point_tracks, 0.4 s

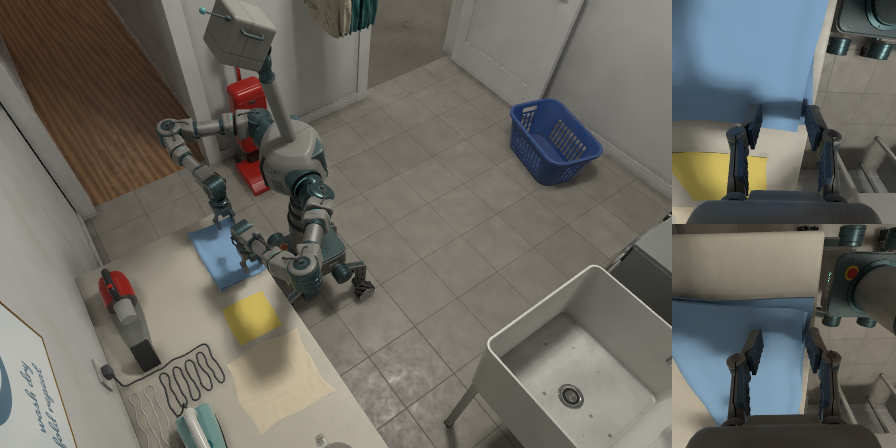R -441 -6 1905, 0 59 80, 82 -46 34, 48. L -310 153 1786, 2 58 81, 82 -48 32, 49. Base. Camera 2310, 0 -60 -80
0: (218.8, 202.5, 1.809)
1: (217.0, 225.3, 1.894)
2: (232.3, 217.5, 1.917)
10: (246.8, 246.4, 1.689)
11: (260.3, 259.2, 1.797)
12: (244.3, 268.5, 1.775)
base: (0.000, 0.000, 0.000)

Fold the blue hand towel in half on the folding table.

0: (227.3, 197.1, 1.816)
1: (224.2, 220.4, 1.900)
2: (241.0, 211.9, 1.925)
10: (250.0, 242.9, 1.685)
11: (268.2, 251.8, 1.794)
12: (251.7, 263.4, 1.781)
